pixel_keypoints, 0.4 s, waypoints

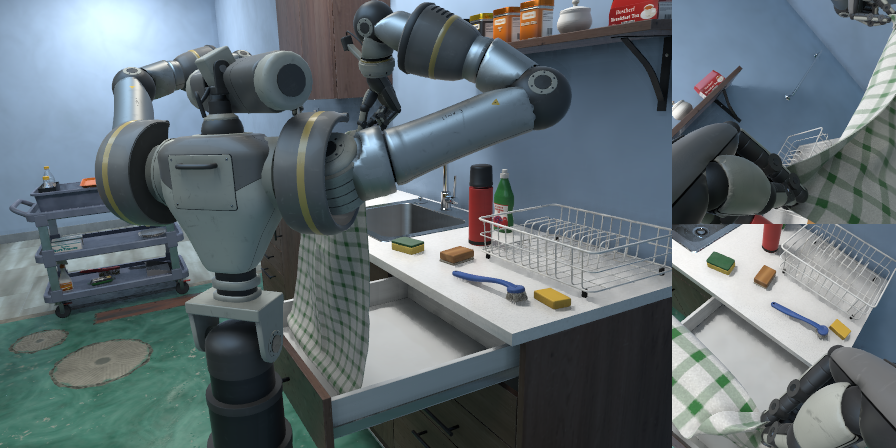R 57 -181 981, -47 85 25, 79 27 54, 0, tips 12 30 105, 20 39 104, 5 38 105, -8 36 47, -18 35 43. L -108 -299 1331, 39 91 15, -87 30 40, 0, tips 13 -42 104, 20 -38 104, 6 -43 108, -9 -36 47, -18 -35 43. Camera 1425, -6 -97 -25

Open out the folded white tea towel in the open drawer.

R591311541555387537562392537t503527488i495489495m498488492r500500500l500500500 L466291521481356527487351527t502478489i496508496m498516490r500500500l500500500
